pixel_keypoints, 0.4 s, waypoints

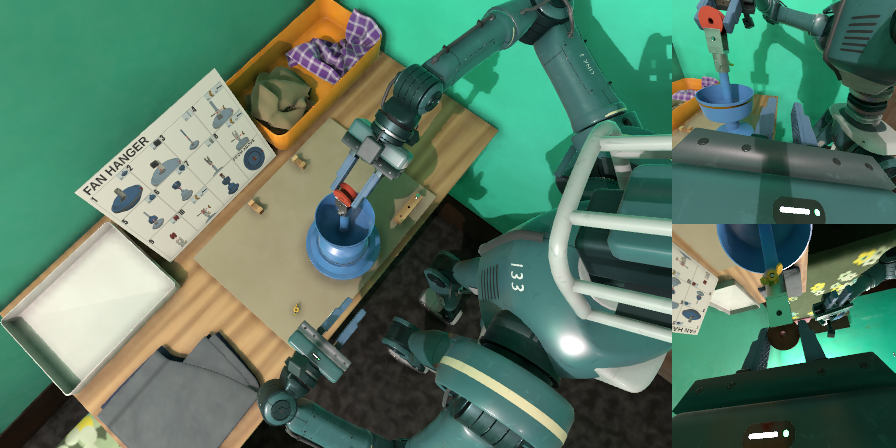R 21 -56 712, -52 74 42, 75 63 -20, 39. L 32 159 741, 65 -72 23, 75 65 -7, 22. Base. Camera 1059, 0 -30 -95

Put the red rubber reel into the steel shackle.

R548374516506450509515460520 L474703500
